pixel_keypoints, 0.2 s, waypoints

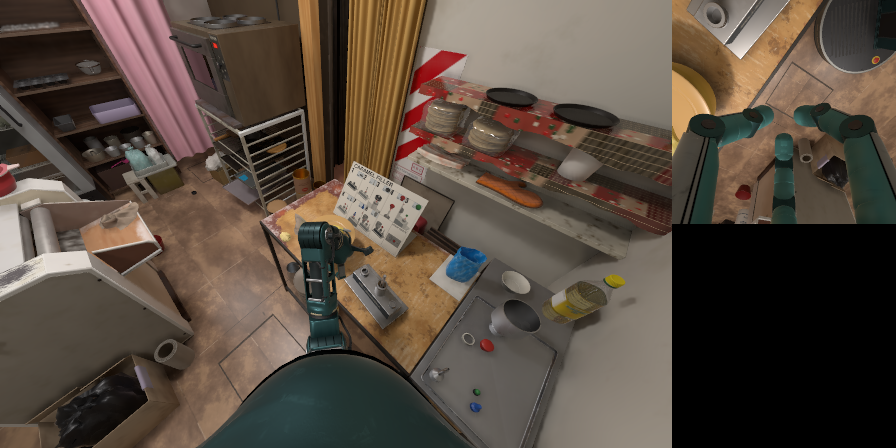R 0 142 714, 0 67 74, -64 57 -51, 23, tips 0 -20 153, 17 10 152, -17 10 153. Base. Head 0 48. Camera 1734, 0 -67 -74

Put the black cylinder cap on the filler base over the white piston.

R499531499504557503494574496t500499500i500500500m500500500 B501500538
